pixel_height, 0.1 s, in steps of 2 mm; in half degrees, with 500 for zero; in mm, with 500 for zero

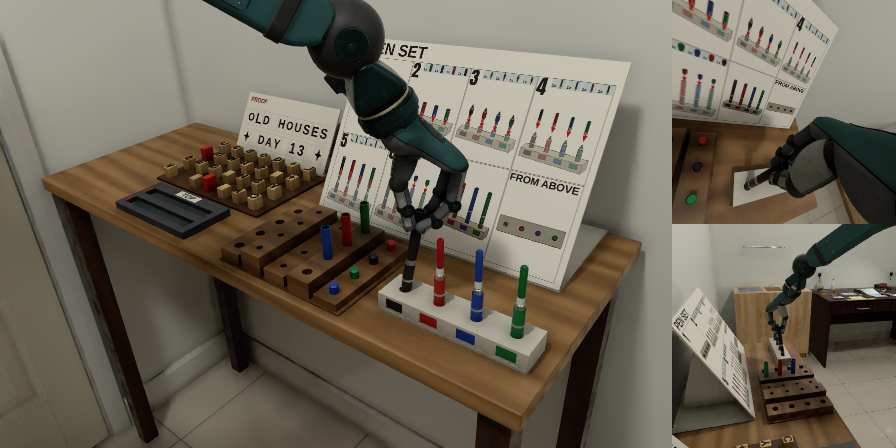R 78 332 594, -16 99 -1, 98 16 13, 0, tips 14 35 124, 24 54 125, 6 47 122. Camera 1257, -3 48 87, 100 7 0

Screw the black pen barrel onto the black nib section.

R421224461504507500499t505528488i497488494m500500500
